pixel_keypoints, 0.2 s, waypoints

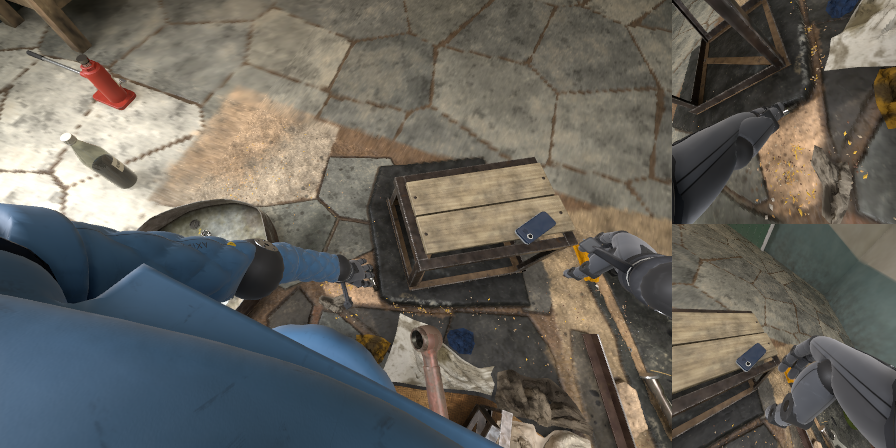R 476 73 523, 0 36 93, 76 -61 23, 50, tips 17 13 124, 27 80 125, 6 80 124, -13 41 66. L 30 196 888, -34 50 80, -82 26 -51, 29, tips 58 -103 74, 33 -142 97, 6 -154 100, -22 -144 97. Camera 964, 0 -36 -93

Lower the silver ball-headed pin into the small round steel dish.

R810528500732574498754537501t500500500i500500500m500499500r500500500 L523568501503590503512584497t500500501i500500500m500501501r500500500
